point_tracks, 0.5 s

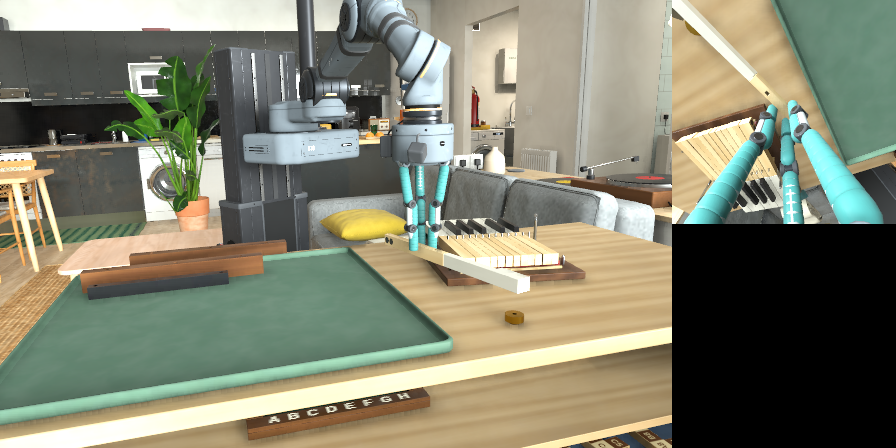R 148 30 856, 4 98 21, -88 13 -45, 20. Base. Camera 303, -4 -98 -21
0: (421.3, 170.7, 0.831)
1: (430.5, 238.7, 0.865)
2: (411.7, 242.2, 0.847)
base: (0.000, 0.000, 0.000)

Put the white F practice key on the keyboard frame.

0: (426.0, 153.7, 0.843)
1: (429.8, 221.3, 0.880)
2: (420.7, 224.5, 0.858)
